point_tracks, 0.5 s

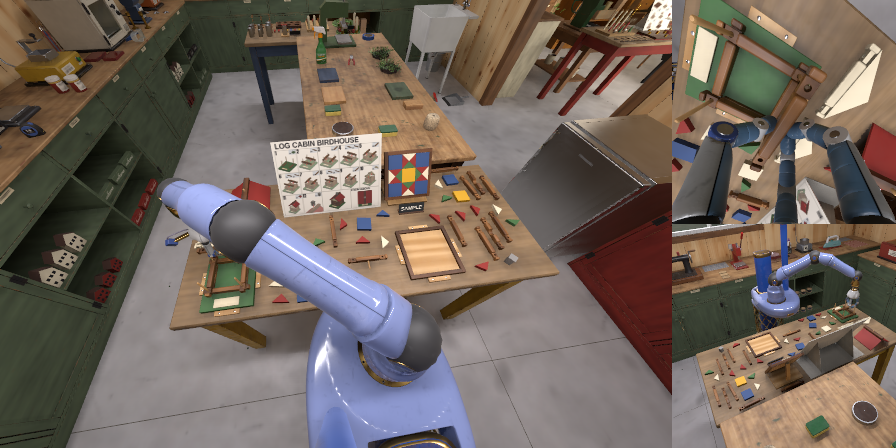R -381 74 740, 0 59 81, -14 -80 59, 9, tips 0 -17 145, 5 8 142, -5 8 142. Base. Head -8 55. Camera 767, 0 -57 -82
0: (202.0, 224.2, 0.643)
1: (218.8, 249.3, 0.732)
2: (220.3, 241.8, 0.748)
3: (0.000, -0.017, 0.145)
4: (0.005, 0.008, 0.142)
5: (-0.005, 0.008, 0.142)
base: (0.000, 0.000, 0.000)
head: (-0.140, 0.961)

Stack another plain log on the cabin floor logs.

0: (203.7, 225.9, 0.650)
1: (219.9, 251.9, 0.735)
2: (221.8, 241.7, 0.759)
3: (0.000, 0.011, 0.127)
4: (-0.018, -0.010, 0.120)
5: (0.019, -0.010, 0.120)
head: (-0.141, 0.960)
